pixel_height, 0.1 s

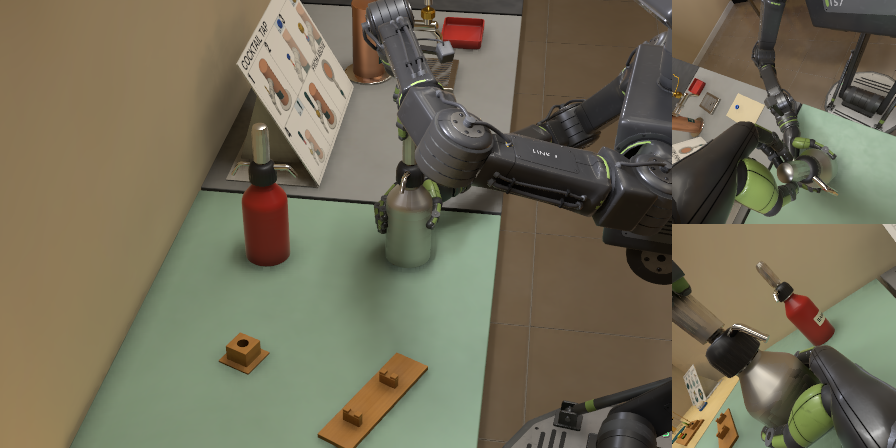R 103 1136 1625, -20 14 -97, -98 -2 20, 66, tips 15 6 124, 21 87 125, 4 86 125, -13 88 122, -27 94 107. L 107 965 1643, -20 95 -23, -61 -30 -73, 22, tips 15 -29 124, 23 -67 125, 6 -65 124, -10 -43 56, -22 -42 51. Base. Camera 1226, -1 57 82, 100 2 0

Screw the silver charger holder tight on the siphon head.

R405219089500500498485t501547490i500477499m500487497r501491500l500496501 L410131261499557501485t503477492i499513496m500511496r500500500l500500500
